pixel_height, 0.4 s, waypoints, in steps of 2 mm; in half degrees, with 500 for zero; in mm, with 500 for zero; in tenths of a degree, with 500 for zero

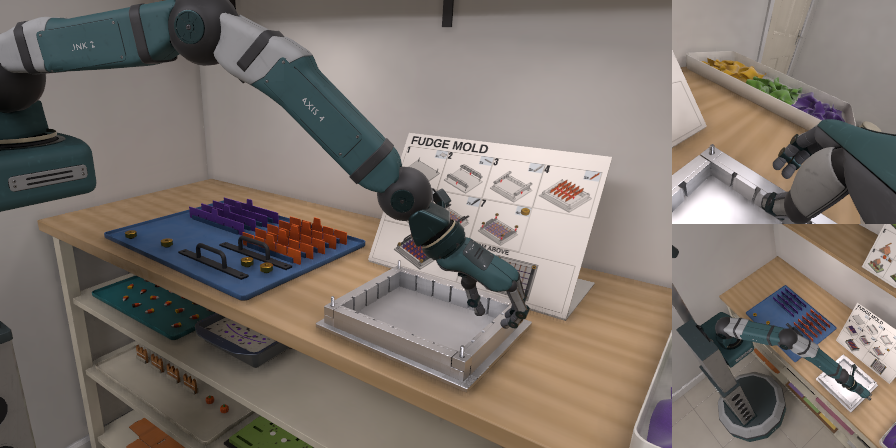R 240 389 717, 22 93 29, 80 0 -60, 28, tips 15 25 124, 24 68 125, 6 68 125. Base. Camera 1309, 0 33 95, 100 0 0

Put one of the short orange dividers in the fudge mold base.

R493308463500500500500t500500500i500500500m500500500 B500500500
